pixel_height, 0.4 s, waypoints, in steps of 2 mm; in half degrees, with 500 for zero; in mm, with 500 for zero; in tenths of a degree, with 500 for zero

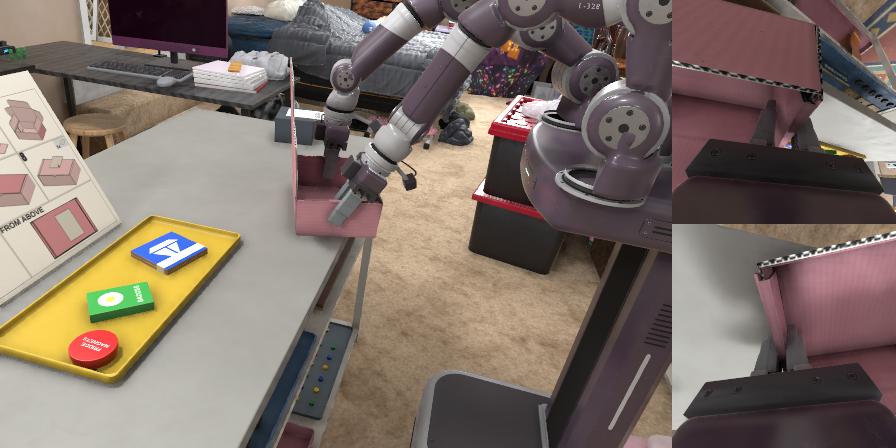R 23 441 1076, -9 100 0, 10 0 -99, 13. L 41 437 853, -51 86 -2, 10 3 -99, 24. Base. Camera 1283, 5 47 88, 100 -10 0

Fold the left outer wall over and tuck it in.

R327170421500500498487 L334226410497499499513 B500500500
